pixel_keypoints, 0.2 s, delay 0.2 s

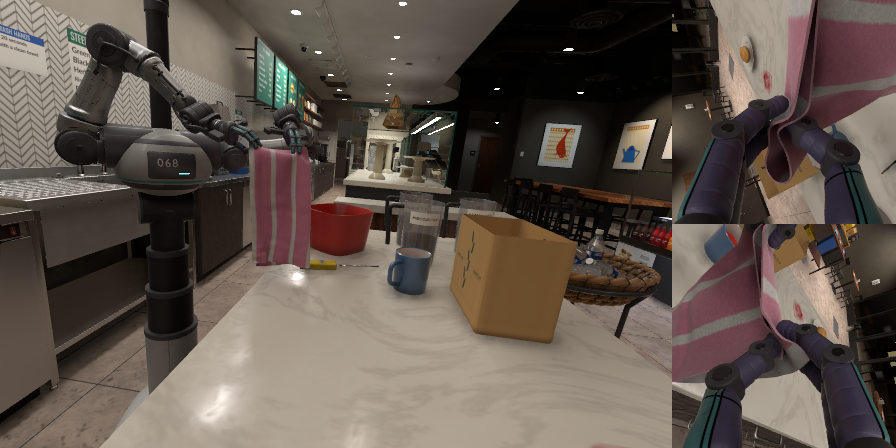R -184 -178 704, 86 46 -22, 21 -71 -67, 0, tips 0 -5 97, 8 1 98, -8 3 98. L -96 -172 733, 22 71 -67, -22 71 67, 0, tips 0 4 98, 8 -3 98, -8 -3 98. Camera 1176, 8 -97 -22

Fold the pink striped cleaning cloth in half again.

R381354529418388520418377520t500519488i500485491m500483491 L453355514458397512459386513t500480487i500517490m500517491
